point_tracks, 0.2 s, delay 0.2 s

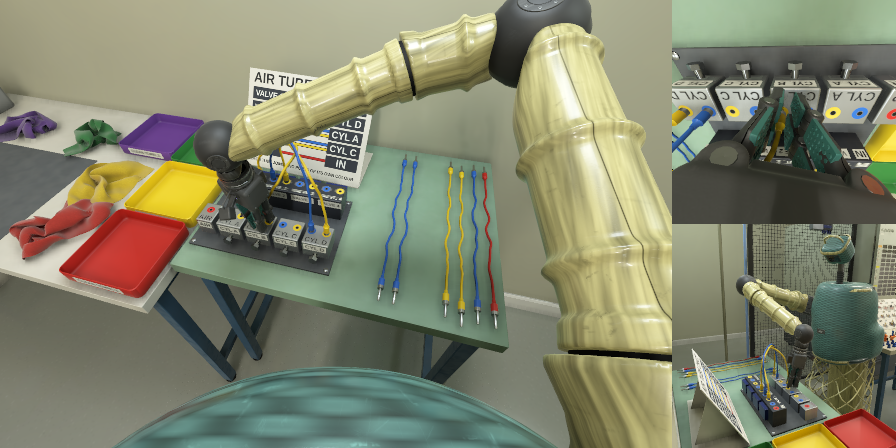R -176 -12 728, 10 53 84, -84 -41 35, 12. Camera 1451, 0 -65 -76
0: (242.4, 185.8, 0.627)
1: (265.5, 220.7, 0.723)
2: (255.1, 215.1, 0.734)

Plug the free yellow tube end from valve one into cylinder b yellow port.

0: (243.8, 189.3, 0.636)
1: (264.4, 222.6, 0.733)
2: (258.0, 219.2, 0.740)
